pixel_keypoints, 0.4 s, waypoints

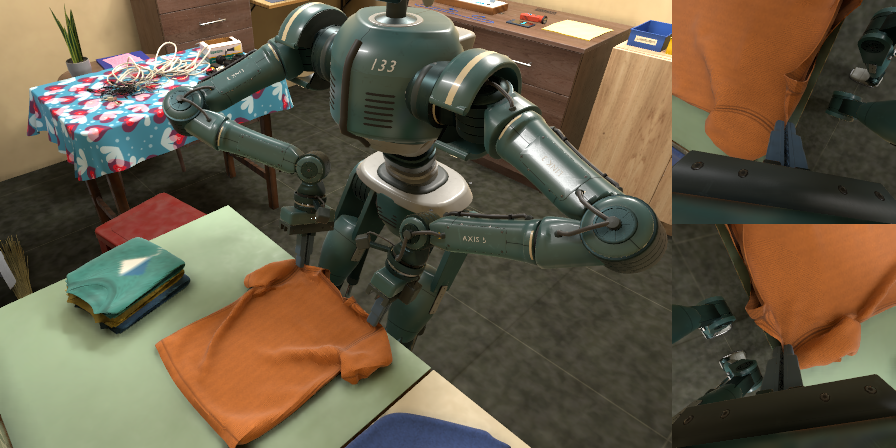R -73 80 1066, -13 94 31, -81 8 -58, 3. L 75 178 932, -34 80 50, 59 -23 77, 3. Base. Camera 738, -1 -79 -61

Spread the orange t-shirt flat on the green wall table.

R472475499475551506457555491 L563567500544630511530645489 B500500500
